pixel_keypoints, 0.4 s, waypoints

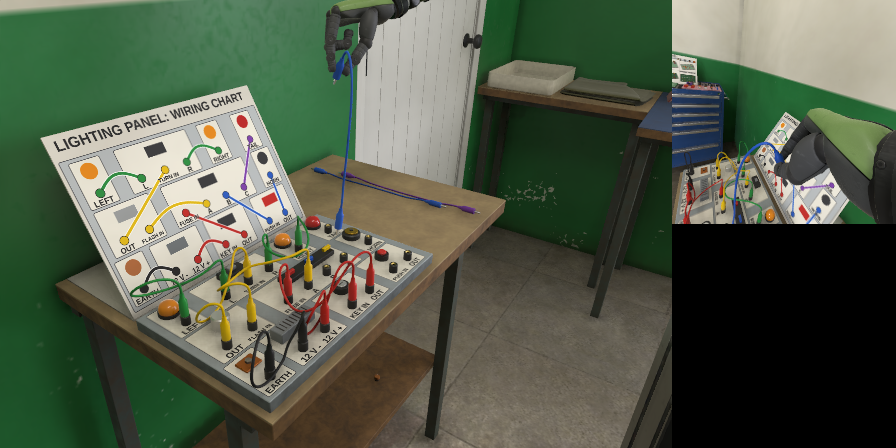R 8 -256 841, -23 97 -1, -94 -22 -26, 0, tips 16 38 124, 16 60 126, 6 45 62, -10 43 55. Camera 1332, 1 -88 -47

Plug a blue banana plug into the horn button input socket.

R526173547531270516519267518t501514495i503484495m500500500r500499500
